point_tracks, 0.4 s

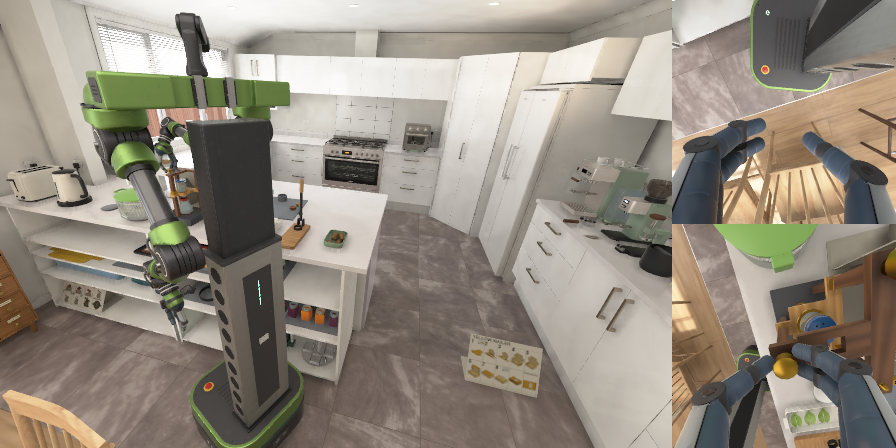R -932 -304 1561, -4 90 44, 36 -39 85, 20, tips 0 -18 144, 12 17 145, -12 19 146. L -598 381 1072, -4 90 43, 78 30 -55, 40, tips 0 29 145, 12 -28 146, -12 -28 146. Base. Camera 1675, 4 -90 -44
0: (162.9, 146.6, 1.508)
1: (164.6, 169.3, 1.544)
2: (170.8, 167.7, 1.577)
3: (0.000, -0.018, 0.144)
4: (0.012, 0.017, 0.145)
5: (-0.012, 0.019, 0.146)
10: (172.2, 297.8, 1.020)
11: (182.5, 326.4, 1.056)
12: (175.1, 318.7, 1.088)
13: (0.000, 0.029, 0.145)
14: (0.012, -0.028, 0.146)
15: (-0.012, -0.028, 0.146)
base: (0.000, 0.000, 0.000)

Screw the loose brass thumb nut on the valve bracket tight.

0: (163.0, 147.2, 1.509)
1: (166.3, 169.4, 1.554)
2: (169.6, 168.7, 1.570)
3: (0.000, 0.004, 0.134)
4: (0.012, 0.001, 0.140)
5: (-0.012, -0.004, 0.137)
10: (172.3, 297.8, 1.020)
11: (182.6, 326.3, 1.056)
12: (175.1, 318.6, 1.089)
14: (0.012, -0.027, 0.147)
15: (-0.012, -0.027, 0.147)
